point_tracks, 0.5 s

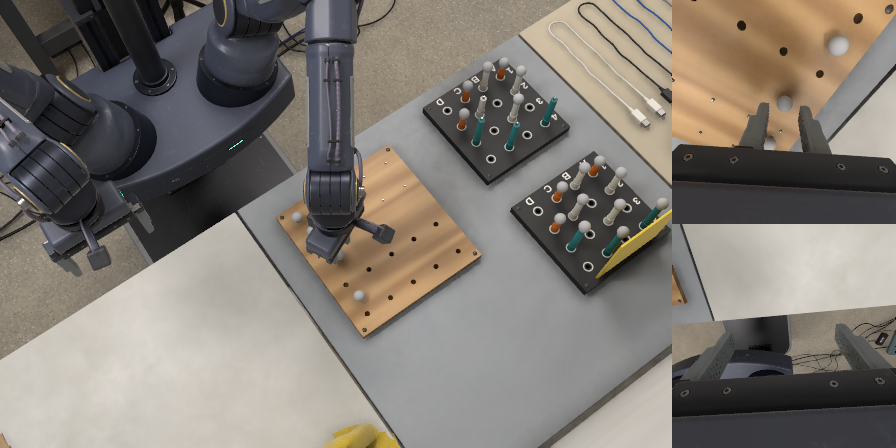R -333 32 1100, 5 40 92, -83 53 -19, 110. L 3 41 1297, 5 40 92, -50 80 -32, 32. Base. Camera 2063, -5 -40 -92
0: (80.6, 211.5, 0.990)
1: (148.3, 221.5, 1.112)
2: (70.7, 268.8, 1.088)
10: (333.7, 218.8, 1.187)
11: (329.4, 258.8, 1.289)
12: (344.4, 234.7, 1.305)
base: (0.000, 0.000, 0.000)

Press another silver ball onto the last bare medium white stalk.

0: (80.6, 211.6, 0.990)
1: (148.3, 221.7, 1.112)
2: (70.7, 269.0, 1.088)
10: (334.5, 223.6, 1.205)
11: (330.1, 262.7, 1.306)
12: (344.9, 238.8, 1.323)
